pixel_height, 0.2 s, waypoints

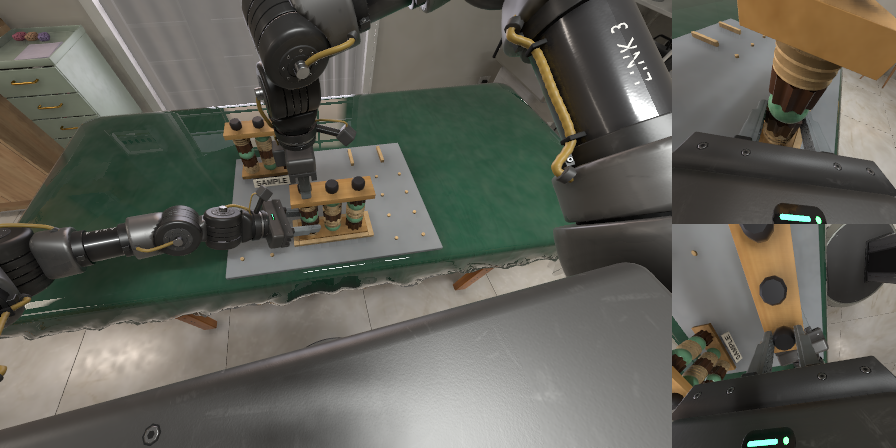R -65 397 347, 0 100 0, 18 0 -98, 29. L -62 528 348, 84 41 36, 40 0 -92, 45. Camera 596, 0 84 54, 100 0 0

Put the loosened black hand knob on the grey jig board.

R304185203500444500493 L311220065500500501490
